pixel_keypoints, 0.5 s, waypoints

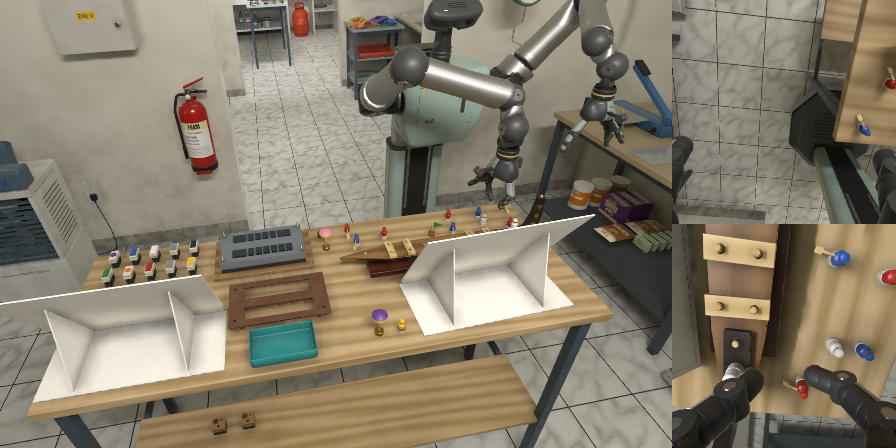R 482 -72 1273, 3 80 60, -36 -55 75, 28, tips 0 -24 144, 23 100 131, 0 22 146, -23 102 129. L 768 -244 1302, 3 81 58, -98 14 -15, 126, tips 0 76 145, 23 -102 129, 0 -74 147, -23 -102 129. Base. Camera 850, -3 -81 -58

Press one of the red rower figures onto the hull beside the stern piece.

R640406542642461543625452536t500500500i500503497m500500500r500499501 L760324500726385500768377500t500500500i500499499r500499499 B500500500
